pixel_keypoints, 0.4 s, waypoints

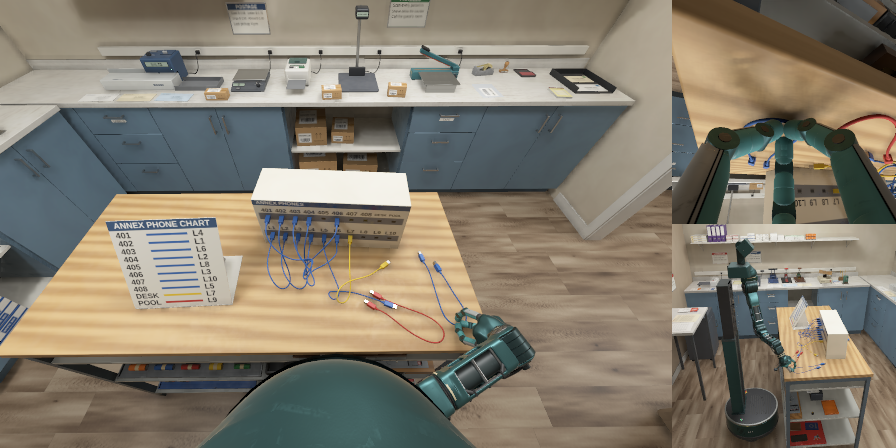R 372 296 780, -24 13 96, -96 -18 -22, 4, tips 0 -10 152, 7 4 152, -11 6 152. Base. Head 0 50. Camera 807, 0 -64 -77

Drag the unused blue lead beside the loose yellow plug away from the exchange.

R662674483633656487623655484t500500500i500500500m500500500 B500500500
